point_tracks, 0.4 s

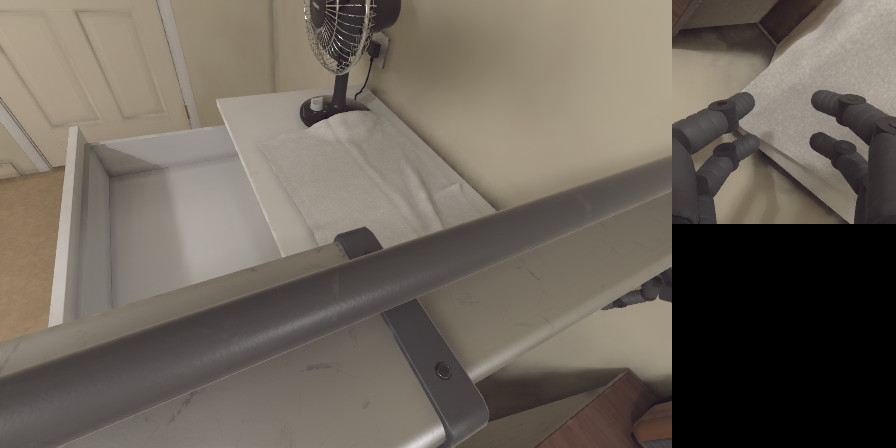R 395 103 481, -9 64 76, -96 -25 10, 40, tips 18 -29 147, 18 28 147, -18 28 147, -18 -28 147. Camera 602, 12 -65 -75
0: (648.4, 242.9, 0.389)
1: (601.9, 292.4, 0.478)
2: (562.5, 282.2, 0.484)
3: (0.018, -0.029, 0.147)
4: (0.018, 0.028, 0.147)
5: (-0.018, 0.028, 0.147)
6: (-0.018, -0.028, 0.147)

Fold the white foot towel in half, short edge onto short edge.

0: (620.4, 245.8, 0.379)
1: (580.2, 301.8, 0.461)
2: (536.1, 280.9, 0.478)
3: (0.018, -0.031, 0.147)
4: (0.018, 0.031, 0.147)
5: (-0.018, 0.031, 0.147)
6: (-0.018, -0.031, 0.147)
